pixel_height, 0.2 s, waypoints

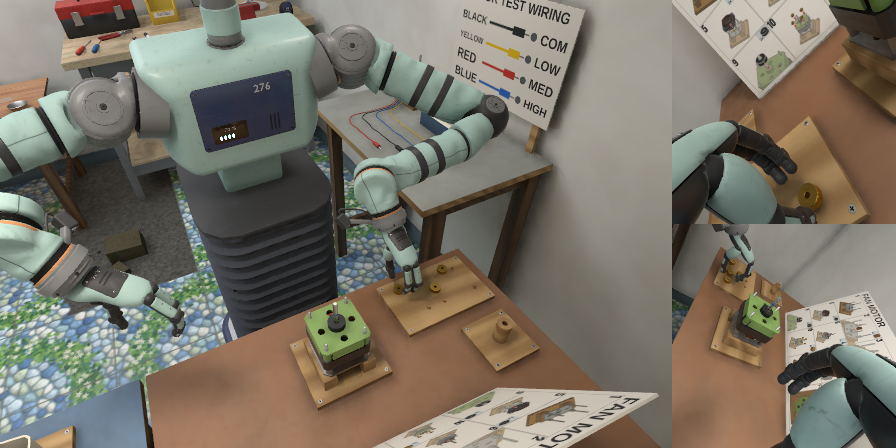R -274 452 324, 0 100 0, 100 0 -8, 65, tips 12 1 104, 20 78 105, 5 79 105. L 95 619 528, 0 100 0, -58 0 82, 31, tips 12 -17 104, 20 -61 105, 5 -61 105. Base. Camera 664, -3 66 75, 100 5 0

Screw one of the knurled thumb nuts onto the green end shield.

R148323212500500500501t500500500i500501500m500500500 L398285028500500500499t500499500i500500500m500500500 B500500500
